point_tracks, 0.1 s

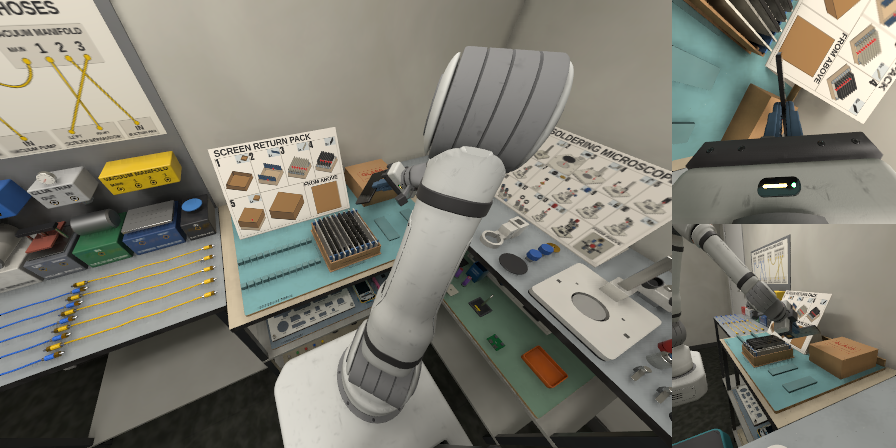R 139 -125 748, -57 2 82, -67 -60 -45, 6. Base. Head -23 46. Camera 612, 0 -69 -72
0: (406.3, 178.9, 0.649)
1: (378.7, 188.1, 0.754)
2: (374.2, 182.9, 0.742)
base: (0.000, 0.000, 0.000)
head: (-0.399, 0.809)

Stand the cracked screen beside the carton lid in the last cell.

0: (403.9, 175.8, 0.638)
1: (376.8, 189.0, 0.741)
2: (372.6, 185.4, 0.733)
